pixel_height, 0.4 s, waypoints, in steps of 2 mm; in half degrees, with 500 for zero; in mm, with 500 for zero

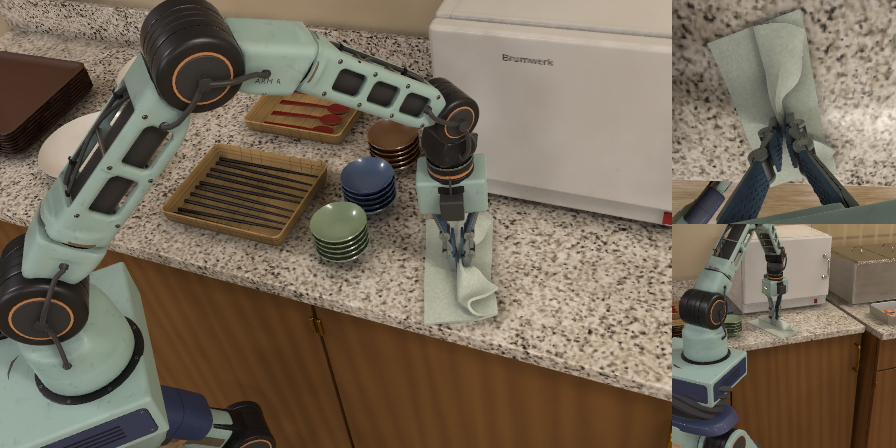R 48 880 810, 2 100 0, 99 -2 -12, 6. Camera 1734, -11 69 72, 99 16 0

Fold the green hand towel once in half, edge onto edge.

R458256427500499501541
